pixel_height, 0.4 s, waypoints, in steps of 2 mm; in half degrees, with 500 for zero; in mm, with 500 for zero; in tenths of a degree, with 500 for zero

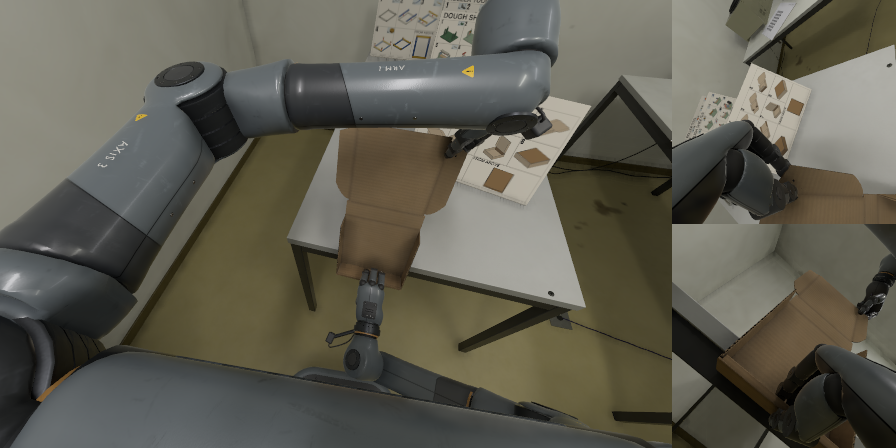R 94 682 301, 22 49 84, 7 -87 49, 5, tips 17 33 124, 24 54 125, 6 54 124, -13 52 120. L 221 308 387, -29 95 15, -81 -16 -57, 0, tips 18 -37 123, 24 -53 125, 6 -44 68, -13 -40 60. Base. Camera 1363, 0 82 58, 100 0 0

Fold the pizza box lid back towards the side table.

R368274340499500500495t504530487i499485493m500496499r500499500 L452150527496563487501t503473487i498528485m500500496r500499497 B500500500
